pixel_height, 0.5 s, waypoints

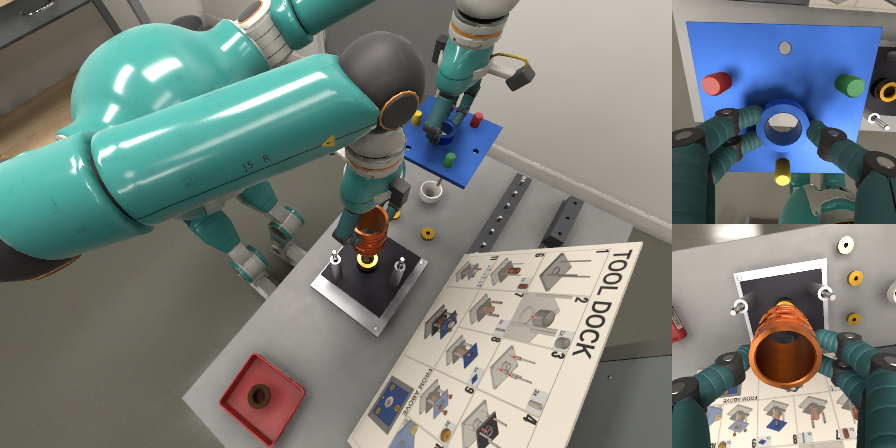R 26 400 211, 1 100 0, 69 -1 73, 45, tips 0 -31 145, 12 32 146, -12 30 146. L 151 377 371, 0 100 0, -61 0 -79, 34, tips 0 26 145, 12 -25 146, -12 -24 146. Base. Camera 634, -5 88 47, 100 6 0

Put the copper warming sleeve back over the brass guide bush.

R368240166501500500486t500536484i500470490m500471490 L442125259500500500485t500460479i500532486m500529488 B500500500
